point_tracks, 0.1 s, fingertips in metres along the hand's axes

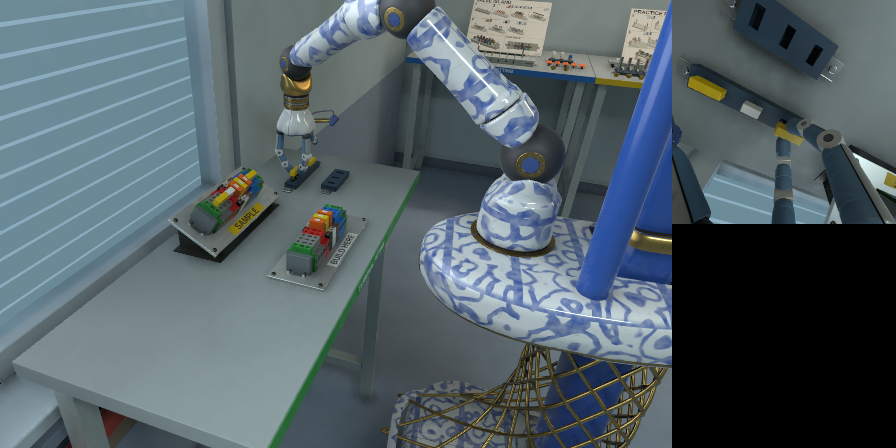R -98 -145 1261, -3 86 50, -35 46 -82, 81, tips 0 -119 120, 11 5 149, -13 7 149. Base. Camera 551, 4 -87 -49
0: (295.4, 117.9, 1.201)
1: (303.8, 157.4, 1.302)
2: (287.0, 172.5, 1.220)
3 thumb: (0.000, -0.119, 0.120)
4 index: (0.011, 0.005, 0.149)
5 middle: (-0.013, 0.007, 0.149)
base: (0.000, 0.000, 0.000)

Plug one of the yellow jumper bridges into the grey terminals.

0: (295.7, 104.4, 1.167)
1: (303.1, 147.1, 1.263)
2: (288.4, 159.6, 1.192)
4 index: (0.007, 0.004, 0.148)
5 middle: (-0.009, 0.005, 0.148)
